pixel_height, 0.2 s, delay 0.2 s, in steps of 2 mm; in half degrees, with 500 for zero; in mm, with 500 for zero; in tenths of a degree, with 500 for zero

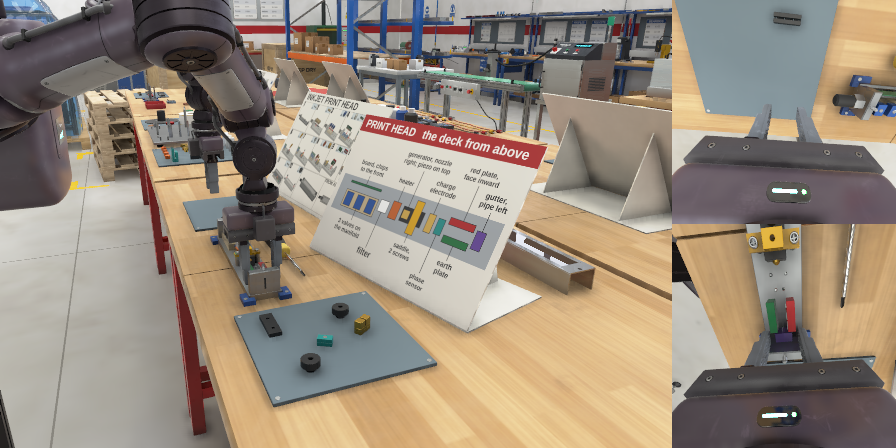R -129 392 838, 0 100 -1, 93 0 37, 40. L -291 343 1219, 0 100 0, 38 0 -93, 36. Base. Camera 1329, 0 34 94, 100 0 0

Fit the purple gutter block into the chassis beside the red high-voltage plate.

R261270471500500500500 L211185493 B500500500
